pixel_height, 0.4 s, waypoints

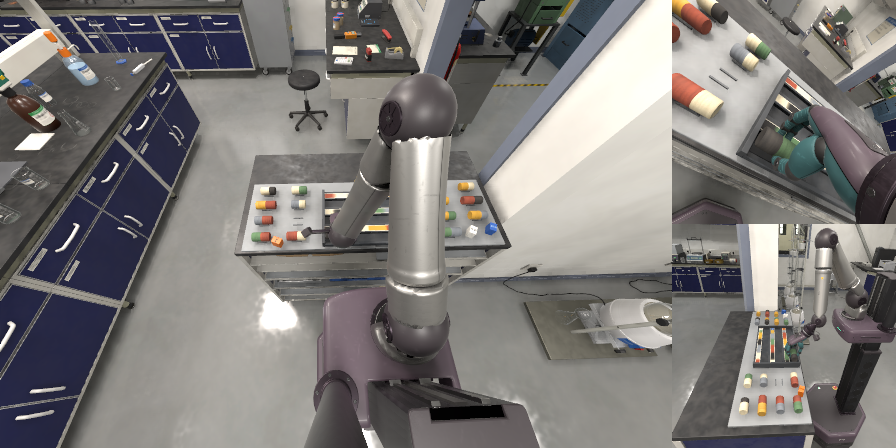R 1 733 394, 0 100 0, -2 0 100, 29, tips 15 25 124, 23 69 125, 7 70 125, -10 42 56, -22 41 51. Base. Camera 796, 0 86 51, 100 0 0

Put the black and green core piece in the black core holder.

R335234051500500500486t504529489i498484495m499485495r500501499l500500500
